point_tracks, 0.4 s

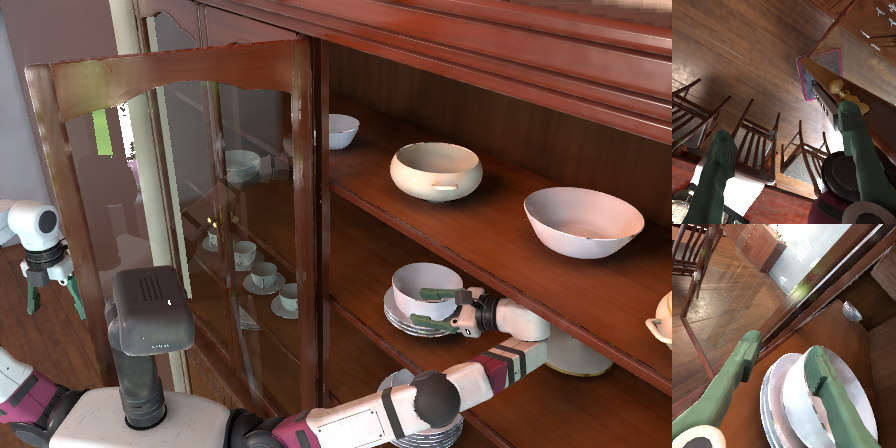R 175 166 1183, -83 -1 56, 37 -76 53, 45. L -566 174 1218, 0 88 48, 99 8 -14, 100. Camera 851, 1 -88 -48
0: (480.9, 311.6, 1.115)
1: (417.9, 320.0, 1.165)
2: (427.4, 292.8, 1.200)
10: (45.2, 258.5, 1.161)
11: (85.9, 311.1, 1.210)
12: (31.8, 305.2, 1.227)

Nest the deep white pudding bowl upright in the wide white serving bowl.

0: (496.1, 315.6, 1.113)
1: (432.8, 309.9, 1.174)
2: (449.2, 288.4, 1.208)
10: (45.2, 258.4, 1.161)
11: (85.8, 311.0, 1.210)
12: (31.8, 305.1, 1.227)
